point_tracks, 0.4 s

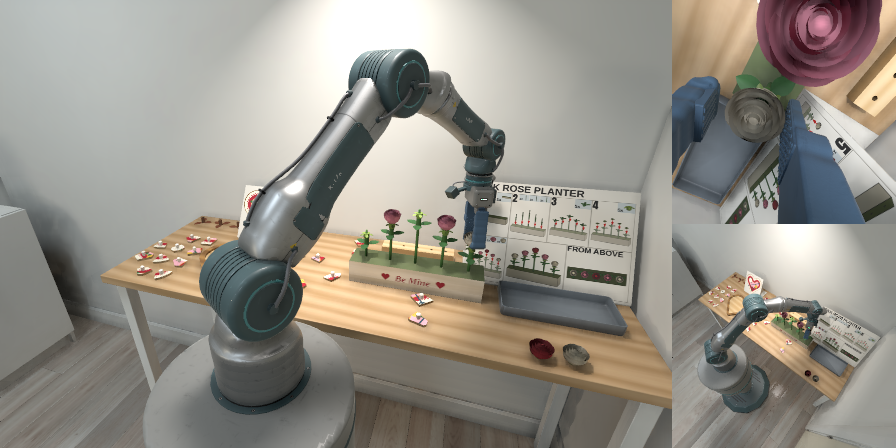R 362 33 961, 1 92 38, 7 -38 92, 57. Base. Camera 600, -2 -91 -41
0: (475.5, 192.8, 0.915)
1: (473.5, 241.5, 0.926)
2: (465.5, 229.8, 0.996)
base: (0.000, 0.000, 0.000)

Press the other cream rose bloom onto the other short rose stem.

0: (476.2, 183.5, 0.910)
1: (474.2, 232.6, 0.920)
2: (466.1, 221.5, 0.991)
